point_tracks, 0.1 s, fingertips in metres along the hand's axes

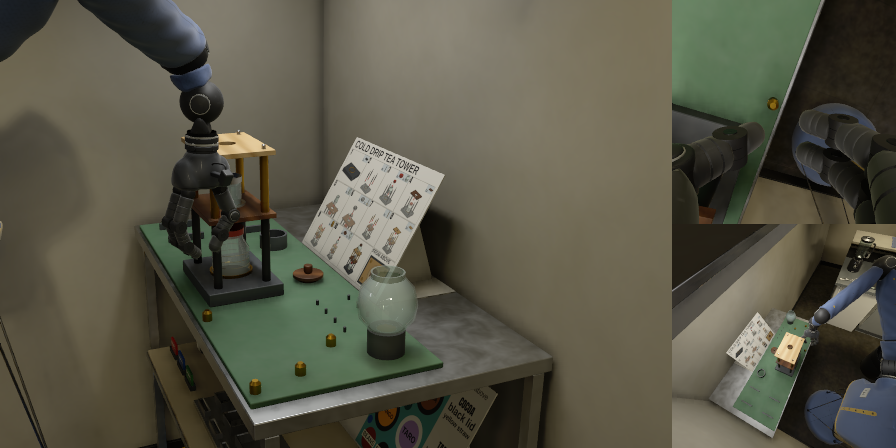R -249 38 1416, -5 96 27, -76 14 -63, 28, tips 0 -28 176, 15 22 177, -15 22 177. Base. Camera 643, 1 -95 -31
0: (200.8, 180.4, 1.383)
1: (212.0, 241.5, 1.431)
2: (189.5, 245.6, 1.401)
3 thumb: (0.000, -0.028, 0.176)
4 index: (0.015, 0.022, 0.177)
5 middle: (-0.015, 0.022, 0.177)
base: (0.000, 0.000, 0.000)

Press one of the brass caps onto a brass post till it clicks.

0: (202.6, 200.0, 1.400)
1: (213.7, 259.7, 1.448)
2: (192.1, 264.1, 1.418)
3 thumb: (0.000, -0.028, 0.177)
4 index: (0.015, 0.026, 0.178)
5 middle: (-0.015, 0.026, 0.178)
